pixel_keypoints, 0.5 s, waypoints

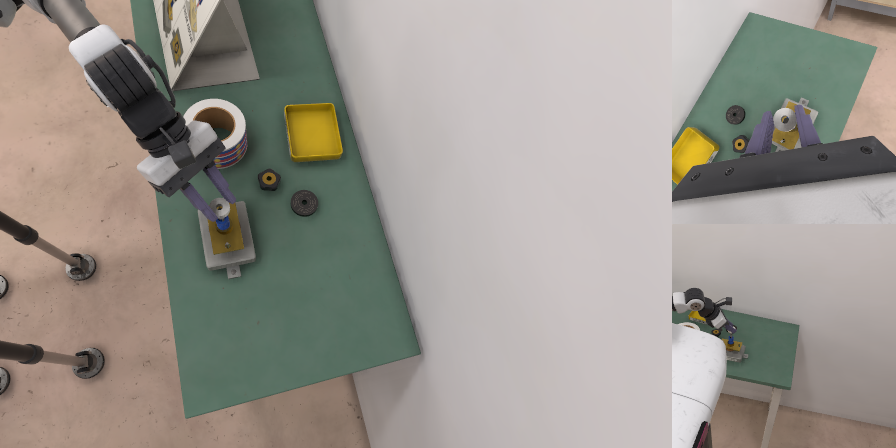R -186 -31 677, 37 68 64, -62 69 -37, 31. Camera 805, 15 -35 -92

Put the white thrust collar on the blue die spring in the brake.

R340398551393470541376494549
